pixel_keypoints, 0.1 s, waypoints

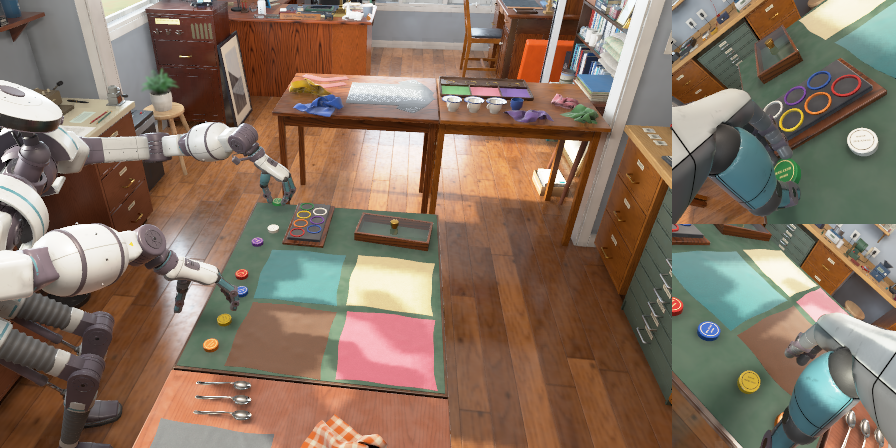R -347 213 1400, 0 84 55, 98 -10 15, 119, tips 21 -13 152, 30 130 154, 6 130 155. L -214 -91 1932, 0 84 54, -99 -9 13, 30, tips 22 -30 153, 30 -81 155, 6 -81 154. Base. Camera 1849, 0 -84 -55

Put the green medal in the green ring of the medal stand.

R363565500343623500396613500t500500500 L447417500444460499454461501t500488498i500507498m500504498 B500500500
